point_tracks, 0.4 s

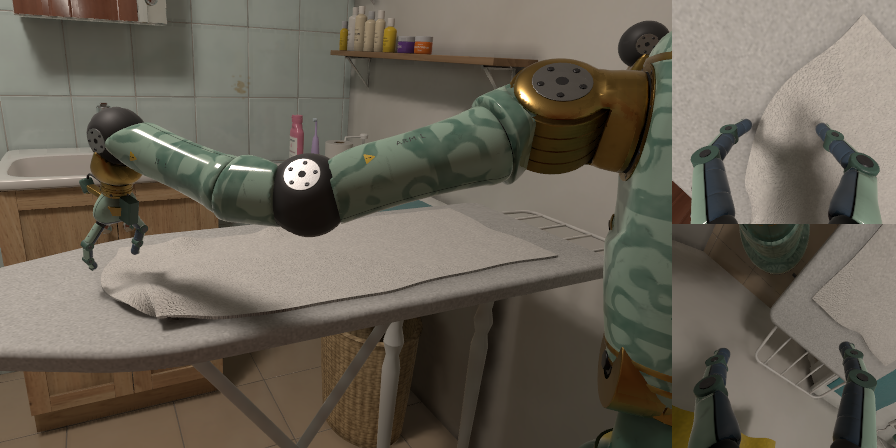R 449 -103 797, -5 95 32, -94 -15 31, 83, tips 0 -50 96, 0 49 97. L -297 43 672, -23 85 47, 57 -27 78, 50, tips 0 31 96, 0 -30 97. Camera 1195, 5 -94 -33
0: (634.4, 80.5, 0.759)
1: (653.1, 162.1, 0.782)
2: (581.1, 155.0, 0.813)
3: (0.000, -0.050, 0.096)
4: (0.000, 0.049, 0.097)
10: (116.2, 174.6, 0.616)
11: (136.8, 246.8, 0.699)
12: (88.9, 263.5, 0.645)
13: (0.000, 0.031, 0.096)
14: (0.000, -0.030, 0.097)

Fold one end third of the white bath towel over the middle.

0: (634.5, 80.5, 0.758)
1: (653.1, 162.1, 0.782)
2: (581.1, 154.9, 0.813)
10: (116.8, 203.0, 0.616)
11: (137.4, 267.3, 0.705)
12: (90.3, 287.4, 0.652)
14: (0.000, -0.031, 0.097)
